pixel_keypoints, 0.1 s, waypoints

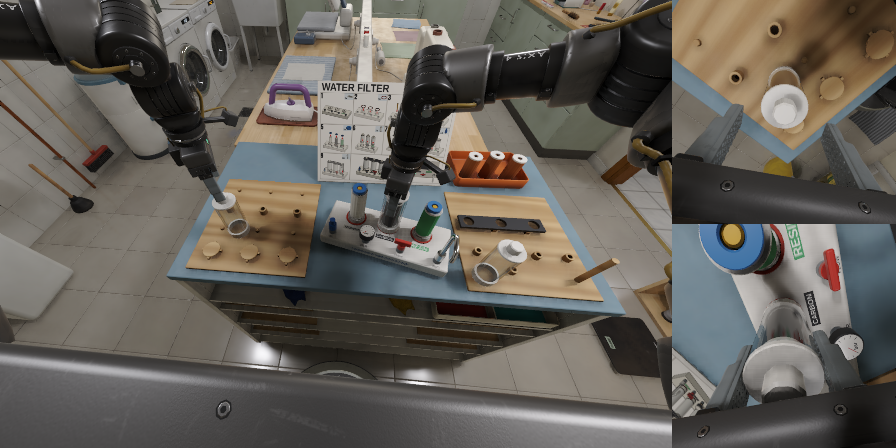R 146 -53 600, 0 60 80, -41 73 -54, 56. L -279 -93 561, 0 60 80, 42 73 -54, 77. Camera 1466, 0 -60 -80

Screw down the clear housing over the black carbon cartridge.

R568410501561449508552487493 L355371501383460500377420501
